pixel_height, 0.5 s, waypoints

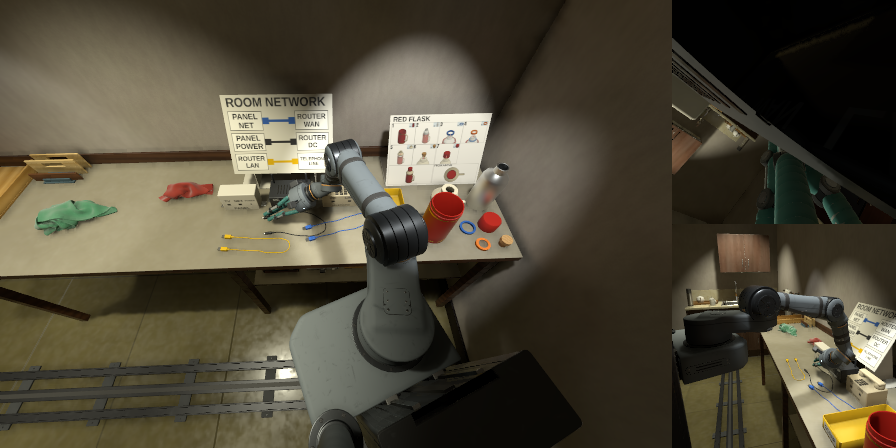R -270 848 596, -85 51 -12, 50 86 8, 14. Base. Camera 897, 0 84 55, 100 0 0

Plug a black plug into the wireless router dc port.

R268214051500500500486 B500500500
